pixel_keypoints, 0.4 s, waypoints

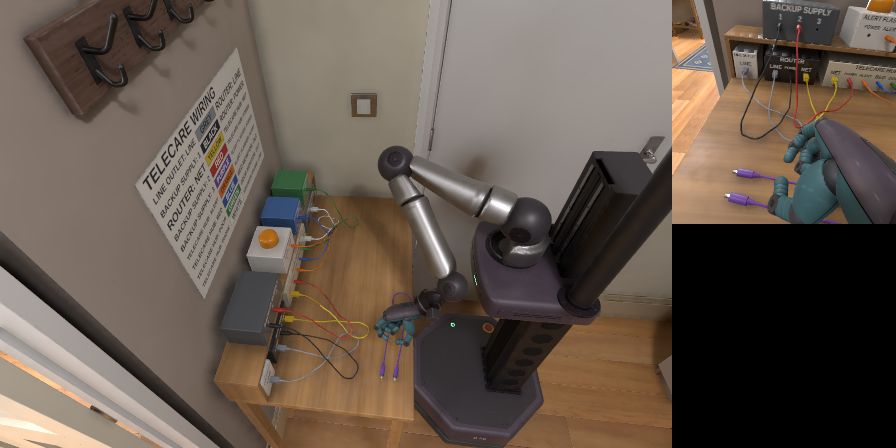R 152 326 1024, -14 93 32, -92 -25 30, 9, tips 18 30 106, 18 64 108, 6 44 74, -10 41 66, -21 39 59. Base. Camera 1845, -6 -68 -73

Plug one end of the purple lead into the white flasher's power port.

R567644506567703502553698503t500500500i500499500m500500500r500500499l500500499 B500500500
